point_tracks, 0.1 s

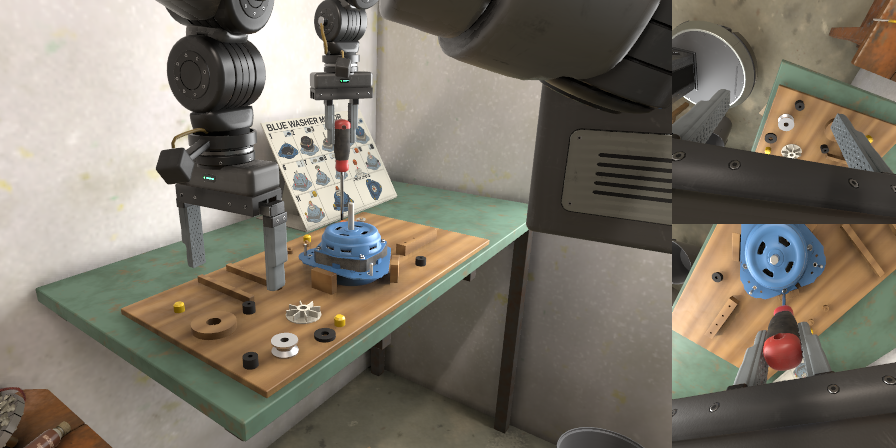R 11 -170 978, 1 94 34, -97 10 -24, 31. L -115 47 568, 1 95 32, -84 -16 51, 110. Base. Camera 430, -1 -95 -32
0: (340.0, 71.5, 0.938)
1: (353.1, 135.1, 0.985)
2: (327.8, 136.6, 0.972)
10: (224.0, 160.0, 0.529)
11: (192.4, 253.8, 0.601)
12: (278.0, 277.5, 0.534)
base: (0.000, 0.000, 0.000)

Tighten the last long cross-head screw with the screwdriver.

0: (339.9, 76.0, 0.941)
1: (345.5, 139.7, 0.983)
2: (335.4, 140.3, 0.979)
10: (223.9, 160.0, 0.529)
11: (192.3, 253.8, 0.600)
12: (278.0, 277.6, 0.534)
